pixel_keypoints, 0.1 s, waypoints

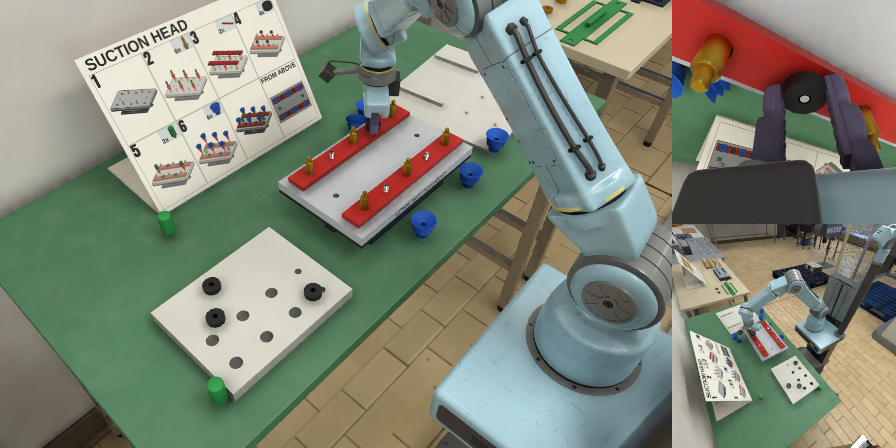R 72 -205 1095, -1 68 73, -2 73 -68, 27. Base. Camera 769, 0 -68 -73

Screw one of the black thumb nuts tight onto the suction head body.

R544259500542338491538345509 B500500500
